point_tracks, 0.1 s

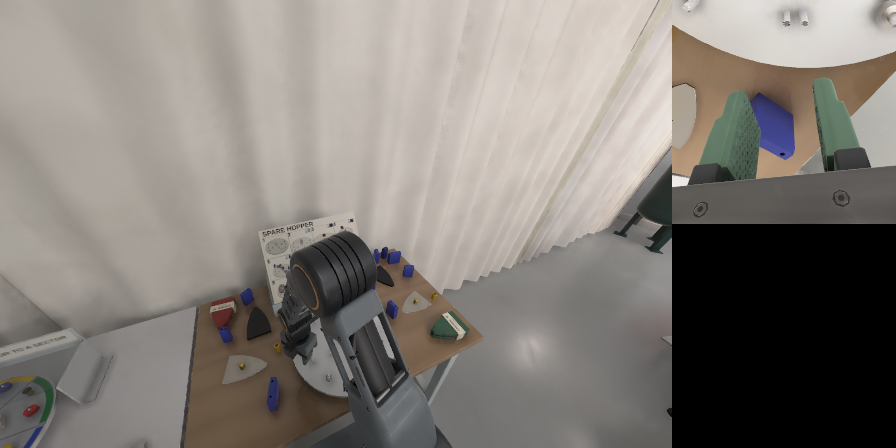R -108 400 693, 0 84 54, 86 27 -43, 39. Base. Camera 1643, 0 -84 -54
0: (296.3, 329.4, 0.629)
1: (292.7, 347.3, 0.706)
2: (307.7, 357.2, 0.681)
base: (0.000, 0.000, 0.000)

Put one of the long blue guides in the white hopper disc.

0: (288.3, 336.3, 0.617)
1: (284.6, 355.0, 0.691)
2: (301.3, 362.6, 0.672)
